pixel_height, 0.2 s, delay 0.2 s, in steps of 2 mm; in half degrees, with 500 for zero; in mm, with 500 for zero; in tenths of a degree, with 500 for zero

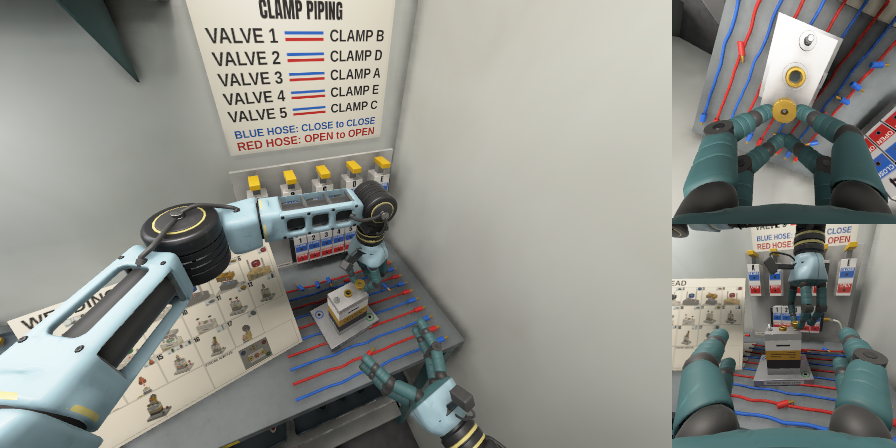R 112 458 204, -51 -7 86, 86 0 51, 112, tips 19 -66 131, 19 66 131, -19 66 131, -19 -66 131. L 71 465 370, 0 100 0, -76 0 65, 19, tips 19 18 131, 19 -17 131, -19 -5 130, -19 5 130. Base. Camera 1470, 0 62 78, 100 0 0

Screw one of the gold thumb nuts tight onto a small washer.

R394345506t500500500i500500500m500500500r500500500 L366279502500541500485t500481492i500528486m500524484r500476484 B500500500
